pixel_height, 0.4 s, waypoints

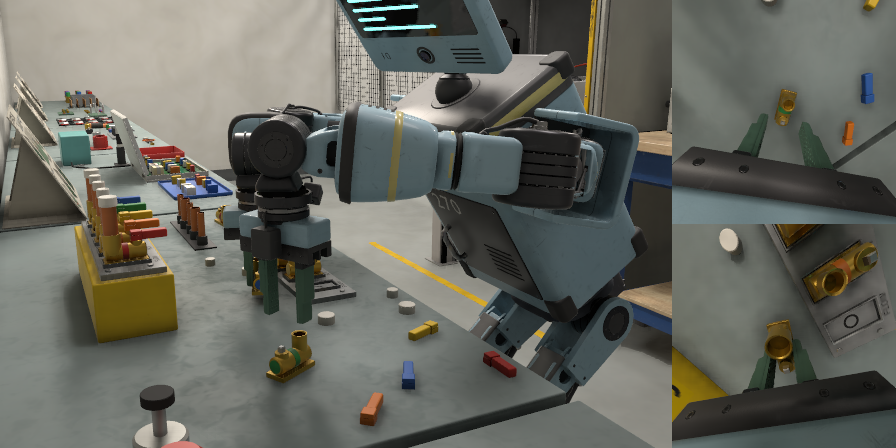R -131 370 1085, 0 100 0, 100 0 9, 23. L -66 320 817, 1 100 0, 81 0 -59, 44. Base. Camera 408, 0 25 97, 100 1 0

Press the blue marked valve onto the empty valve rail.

R259255075500500499477 L287307087 B500500500
